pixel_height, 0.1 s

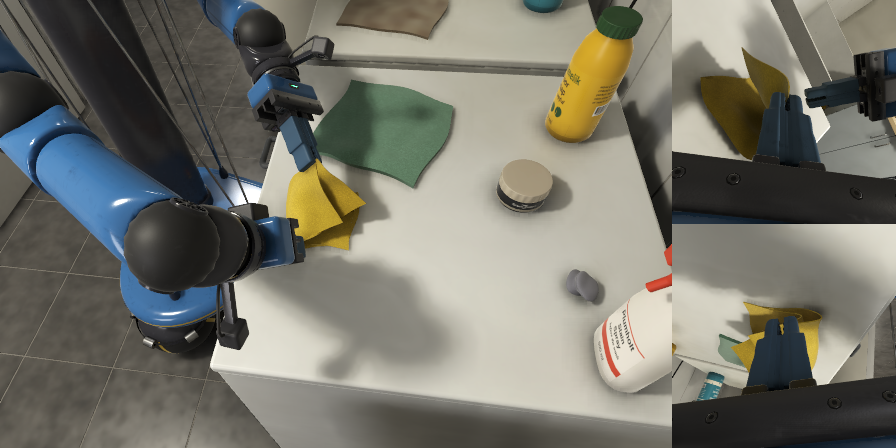R -80 498 313, 32 81 49, -94 34 4, 3. L -62 472 440, 33 30 -89, -64 -63 -45, 2. Camera 554, -4 82 57, 100 5 0

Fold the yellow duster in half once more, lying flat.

R292247056500500500503 L301158084499501492498
